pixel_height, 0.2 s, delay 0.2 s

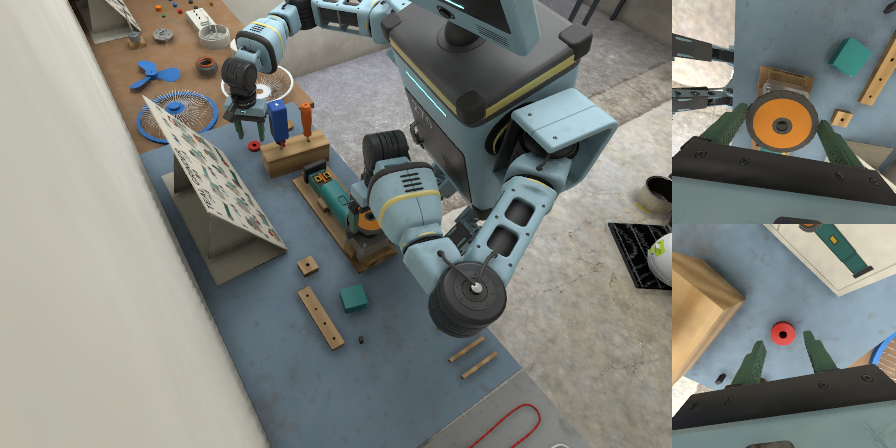R -234 810 920, 0 100 0, -99 0 12, 53. L 106 718 547, 0 100 0, -86 0 -52, 98. Base. Camera 861, 2 81 59, 100 -3 0

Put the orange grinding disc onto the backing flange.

R251136046 L372217140500500500490
